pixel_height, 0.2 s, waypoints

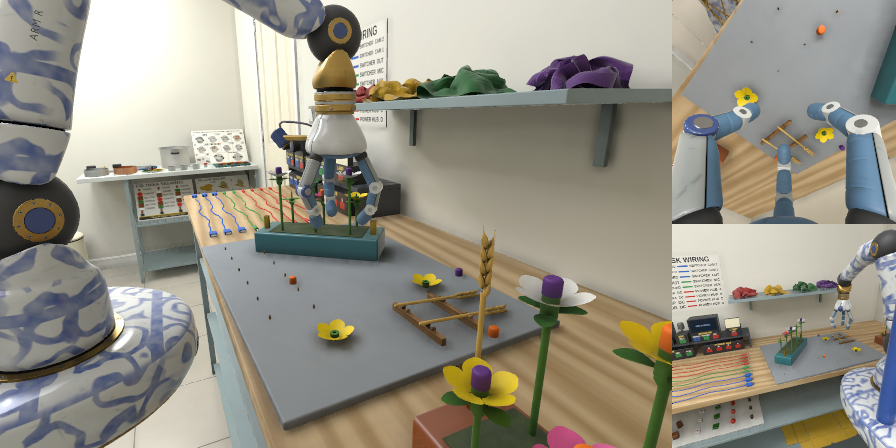R -2 151 581, -1 100 0, 73 0 68, 62, tips 0 -39 146, 33 19 146, -34 20 147. Base. Camera 323, -1 28 96, 100 3 0

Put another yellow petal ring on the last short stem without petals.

R333239144499501500499t500500500i500500500m500500500 B500500500
